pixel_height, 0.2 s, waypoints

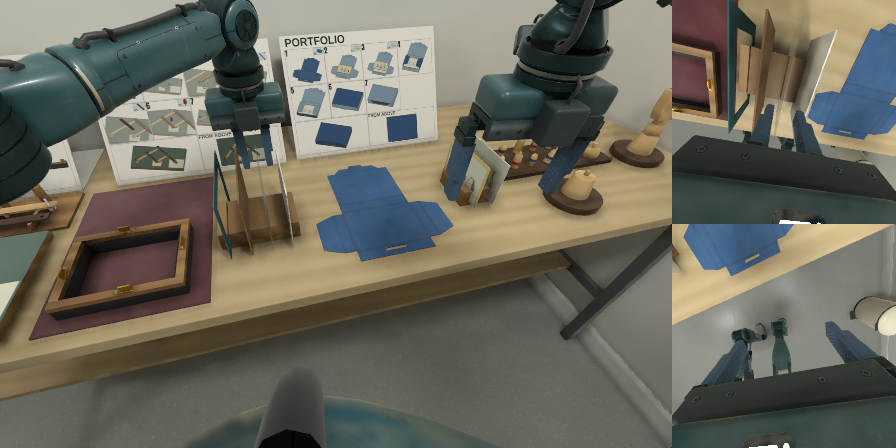R 196 233 303, 0 100 0, 99 0 10, 110. L -138 314 481, 1 100 1, 97 -1 24, 28. Base. Camera 489, 0 70 71, 100 0 0

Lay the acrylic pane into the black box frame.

R501184256 L256163167500500500500 B500500500
